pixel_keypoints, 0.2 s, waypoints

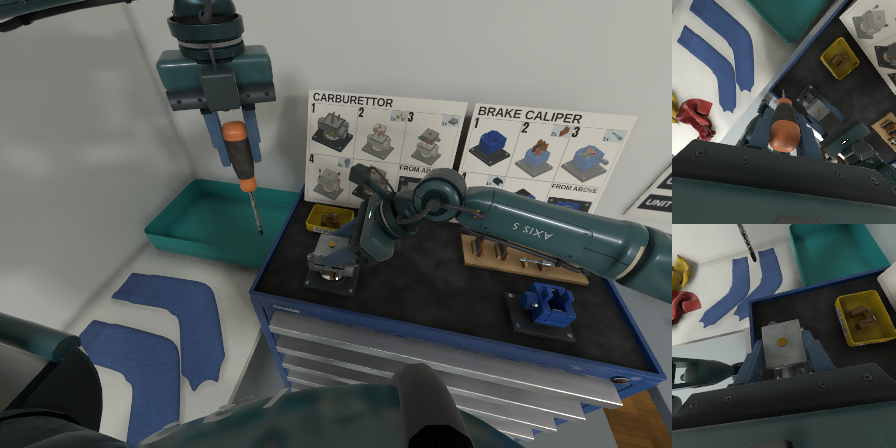R -4 43 506, -69 40 61, 22 -68 69, 50. L -129 -96 383, -1 70 71, 96 -19 20, 29. Base. Head 15 44. Camera 472, 0 -72 -70

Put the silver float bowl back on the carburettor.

R551494502493553509501516495 L379244499412392492396395507 B500500500
